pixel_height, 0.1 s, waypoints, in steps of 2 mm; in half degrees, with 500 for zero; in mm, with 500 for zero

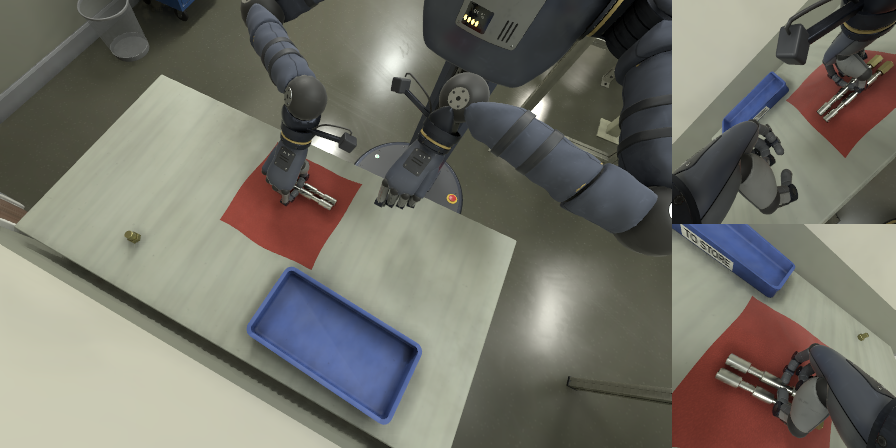R -58 649 330, 10 99 10, -57 14 -81, 0, tips 18 35 106, 20 55 108, 6 45 63, -10 43 56, -22 41 51. L 141 583 293, 0 100 0, 63 -1 78, 12, tips 17 -28 106, 18 -66 108, 7 -43 74, -10 -40 66, -22 -39 60. Camera 1536, 4 93 36, 100 -5 0

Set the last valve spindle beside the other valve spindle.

R296190443t499500500i500499500m500499500r500500500l500500500 L391193476500500500501t500500500i500500500m500500500r500500500l500500500
